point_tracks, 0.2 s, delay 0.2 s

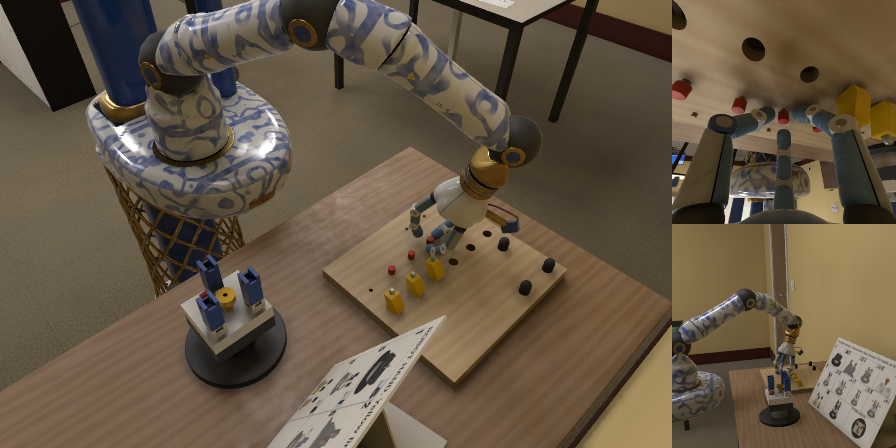R 168 24 905, -34 56 76, -76 32 -57, 24, tips 0 -20 146, 17 10 146, -17 10 146. Base. Camera 704, -2 -71 -71
0: (464.3, 196.1, 0.814)
1: (436.8, 232.2, 0.917)
2: (420.6, 240.3, 0.892)
3: (0.000, -0.020, 0.146)
4: (0.017, 0.010, 0.146)
5: (-0.017, 0.010, 0.146)
base: (0.000, 0.000, 0.000)

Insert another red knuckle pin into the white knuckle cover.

0: (464.5, 196.5, 0.814)
1: (435.4, 233.3, 0.915)
2: (422.6, 239.7, 0.895)
3: (0.000, -0.015, 0.146)
4: (0.013, 0.008, 0.146)
5: (-0.013, 0.008, 0.146)
